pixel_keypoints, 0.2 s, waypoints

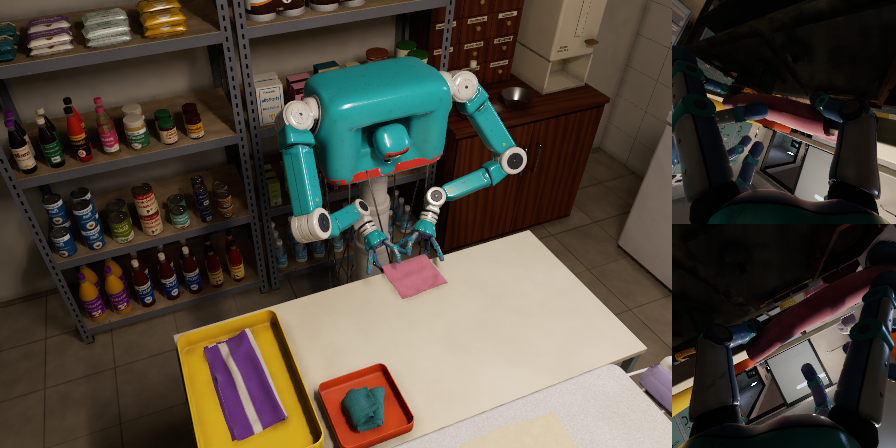R 180 136 1827, 52 82 -24, 45 -50 -74, 66, tips 0 -40 123, 96 0 109, 0 39 123, -96 0 109. L 265 110 1864, -33 92 -19, 57 36 74, 75, tips 0 44 123, 96 0 108, 0 -45 123, -96 0 108. Base. Camera 1307, -2 -76 -64

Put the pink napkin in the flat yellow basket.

R534514500548567498560552502i500500500m500500500r499500499 L589497499t500500500i500500500m500500500r500500500
